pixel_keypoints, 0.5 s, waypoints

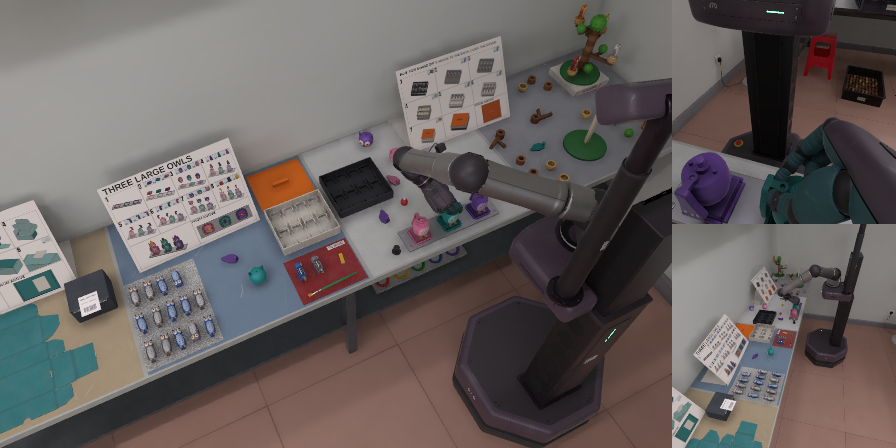R 383 -61 1793, 57 32 76, 39 70 -59, 0, tips 15 37 125, 16 60 125, 7 44 65, -9 42 58, -22 41 52. Base. Camera 1526, -5 -58 -81

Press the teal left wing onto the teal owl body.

R603452498617465500622475498t500495500i500501500m500499503r500500502l500499504 B500500500
